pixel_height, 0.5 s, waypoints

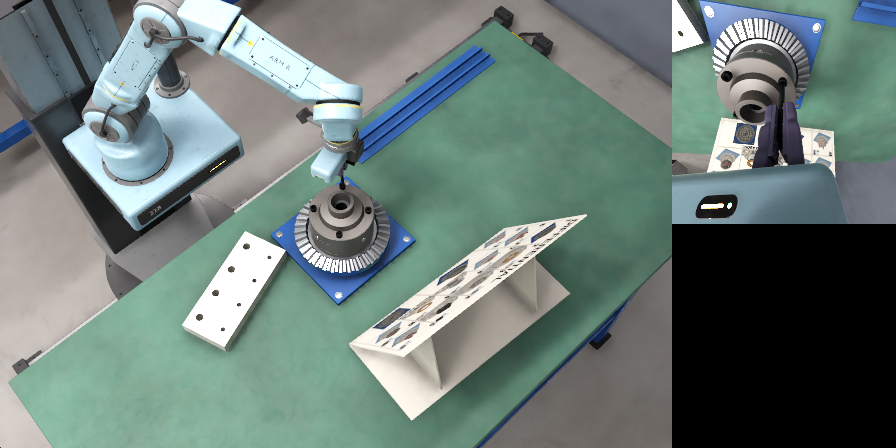R -38 1257 841, 0 100 0, 49 0 87, 5. Base. Camera 1453, -3 87 49, 100 4 0

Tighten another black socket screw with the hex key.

R341166195500500500495 B500500500
